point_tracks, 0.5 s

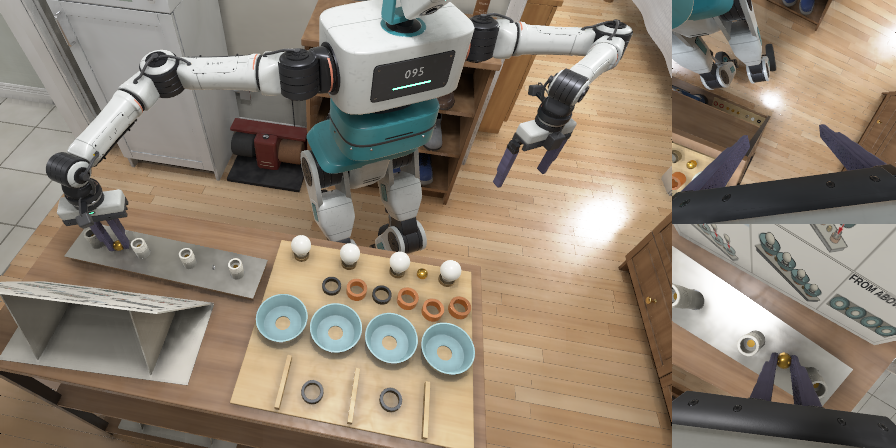R -542 49 1057, -3 61 80, -97 16 -16, 23. L 474 -127 1087, -3 61 79, 93 -28 25, 128. Base. Camera 935, 3 -61 -79
0: (97.0, 212.5, 0.962)
1: (126.2, 241.2, 1.061)
2: (107.8, 244.2, 1.054)
10: (539.5, 137.5, 0.992)
11: (543.3, 166.3, 1.106)
12: (496.0, 180.7, 1.069)
base: (0.000, 0.000, 0.000)

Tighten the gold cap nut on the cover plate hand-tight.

0: (96.2, 212.7, 0.960)
1: (117.9, 245.6, 1.051)
2: (114.5, 240.3, 1.060)
10: (539.5, 137.5, 0.992)
11: (543.3, 166.4, 1.106)
12: (495.9, 180.8, 1.069)
